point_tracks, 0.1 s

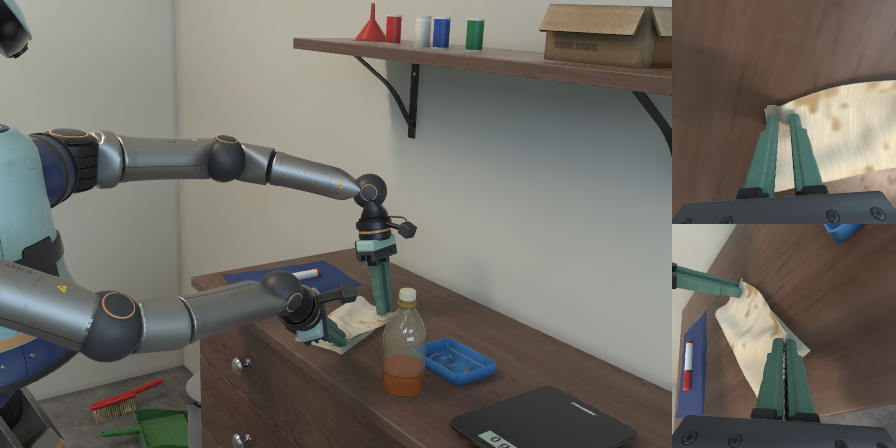R 6 199 1338, 39 42 82, 10 87 -49, 2. L 94 162 1498, 13 99 11, -59 17 -79, 12. Camera 581, 3 -96 -28
0: (309.4, 315.1, 1.240)
1: (337.7, 331.4, 1.344)
2: (339.0, 343.1, 1.333)
10: (375.6, 245.6, 1.485)
11: (378.9, 308.2, 1.485)
12: (387.9, 304.0, 1.511)

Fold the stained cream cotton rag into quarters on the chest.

0: (309.3, 314.8, 1.240)
1: (337.7, 331.5, 1.343)
2: (338.8, 342.3, 1.333)
10: (377.3, 245.2, 1.487)
11: (378.4, 308.7, 1.482)
12: (391.6, 302.6, 1.519)
